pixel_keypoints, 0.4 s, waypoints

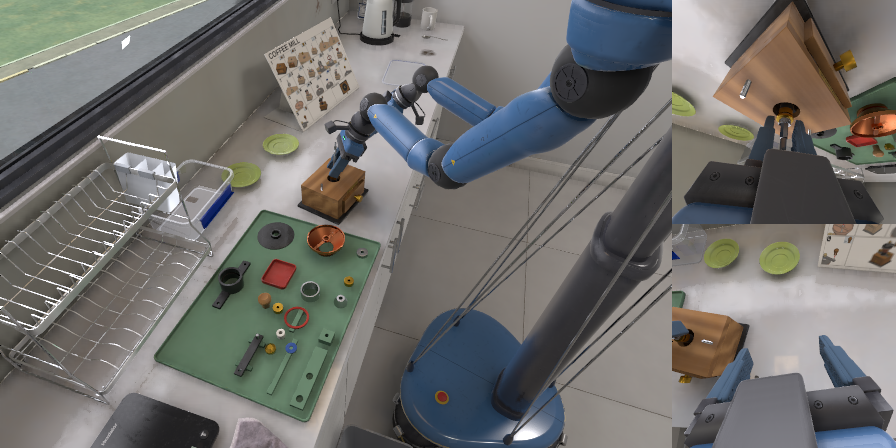R 114 -323 1345, -65 43 63, 20 -70 69, 94. L -7 -162 1234, -48 66 58, 16 71 -69, 27. Base. Camera 1737, 1 -70 -71

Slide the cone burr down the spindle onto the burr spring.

R561316500 L527347471507405473505390473 B500500500
